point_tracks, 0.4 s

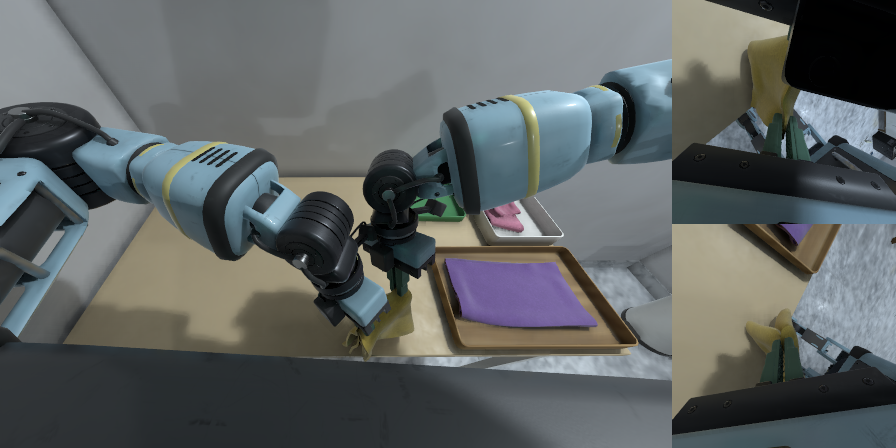R 116 115 413, 19 84 51, 63 30 -72, 4. L 46 165 371, 32 75 58, 63 29 -72, 8. Base. Head 3 52. Camera 563, 0 -62 -78
0: (393.8, 232.3, 0.351)
1: (392.3, 282.1, 0.422)
2: (403.3, 288.7, 0.404)
10: (340.4, 279.0, 0.301)
11: (368.9, 327.9, 0.361)
12: (356.9, 317.8, 0.381)
base: (0.000, 0.000, 0.000)
head: (0.051, 0.900)

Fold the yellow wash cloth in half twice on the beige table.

0: (406.3, 242.3, 0.338)
1: (398.0, 291.5, 0.410)
2: (408.6, 300.6, 0.391)
10: (342.7, 281.4, 0.296)
11: (365.9, 332.9, 0.355)
12: (355.9, 320.9, 0.375)
